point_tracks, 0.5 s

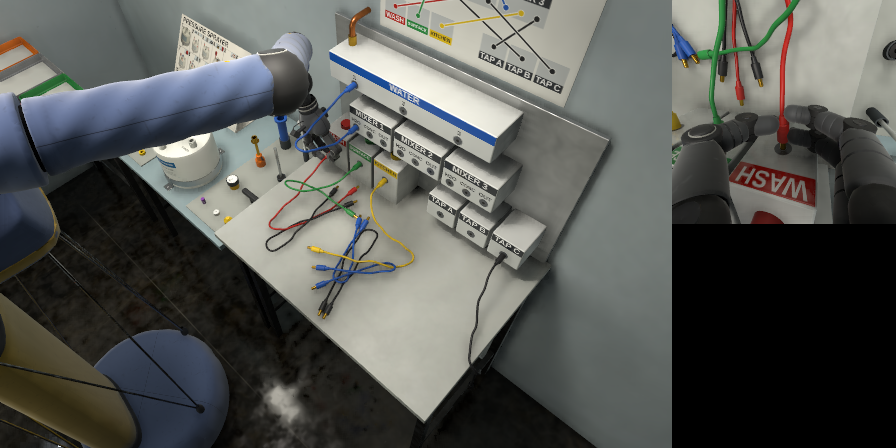R -25 -210 1512, 29 68 68, -62 -40 67, 7, tips 0 -17 159, 15 9 161, -15 15 160. Base. Camera 1961, -6 -60 -80
0: (314.5, 124.4, 1.431)
1: (329.5, 157.0, 1.503)
2: (324.3, 154.4, 1.521)
3: (0.000, -0.017, 0.159)
4: (0.015, 0.009, 0.161)
5: (-0.015, 0.015, 0.160)
base: (0.000, 0.000, 0.000)

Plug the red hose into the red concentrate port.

0: (315.9, 122.9, 1.434)
1: (330.7, 155.2, 1.507)
2: (326.8, 153.4, 1.521)
3: (0.000, -0.010, 0.155)
4: (0.015, 0.003, 0.158)
5: (-0.015, 0.008, 0.157)
